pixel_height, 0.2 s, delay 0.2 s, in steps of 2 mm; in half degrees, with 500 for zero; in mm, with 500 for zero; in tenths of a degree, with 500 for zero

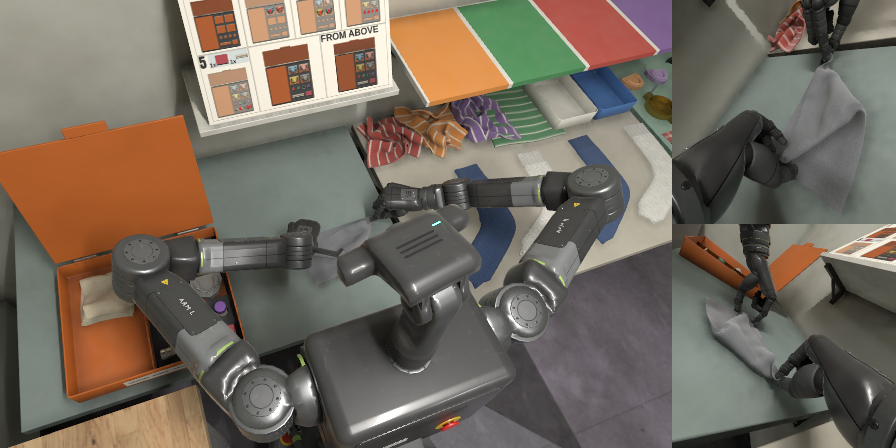R 183 1067 664, -43 90 6, -89 -44 12, 0, tips 11 42 124, 18 49 125, 6 45 62, -10 43 56, -22 42 51. L 7 1079 566, 0 100 2, -15 2 -99, 20, tips 15 -22 125, 15 -71 125, 6 -43 74, -10 -40 66, -21 -39 59. Base. Camera 1901, 6 86 51, 100 -7 0

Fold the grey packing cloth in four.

R376216417t506513495i501489495m500500500r500500500l501499501 L309248411500500500488t500492500i501509500m500500500r500500500l500500500 B500500500
